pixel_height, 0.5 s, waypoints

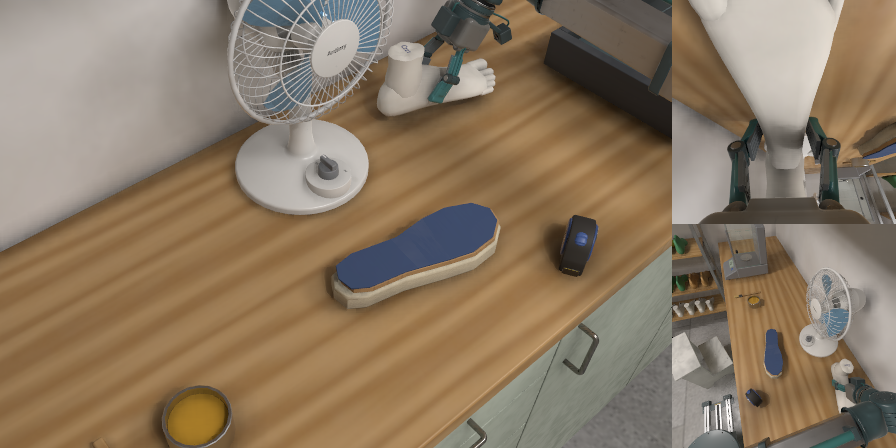R 154 753 997, -44 87 -23, 45 0 -89, 56. Base. Camera 811, 0 74 67, 100 -1 0

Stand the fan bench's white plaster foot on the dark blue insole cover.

R470080124500500500486 B500500500
